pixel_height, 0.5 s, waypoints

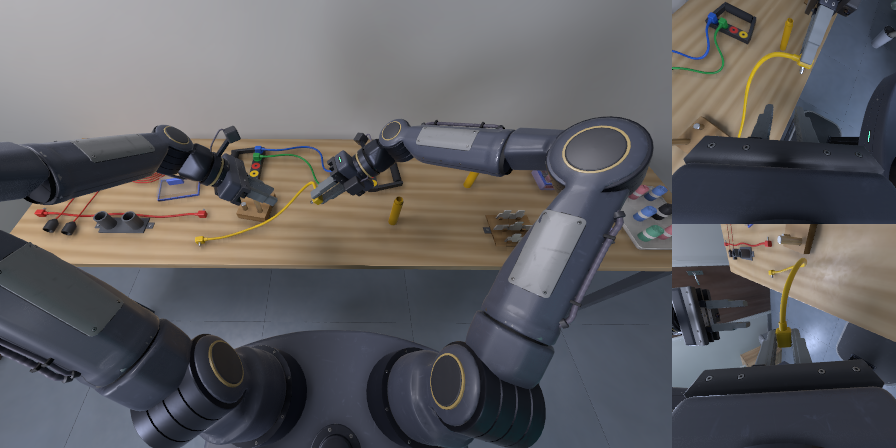R -39 528 427, -77 62 -15, 61 78 12, 21. L -158 515 419, 67 73 13, 35 -16 -92, 30. Base. Camera 785, 0 84 55, 100 0 0

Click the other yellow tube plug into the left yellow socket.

R319195256500500499480 L208191262456438538500 B500500500
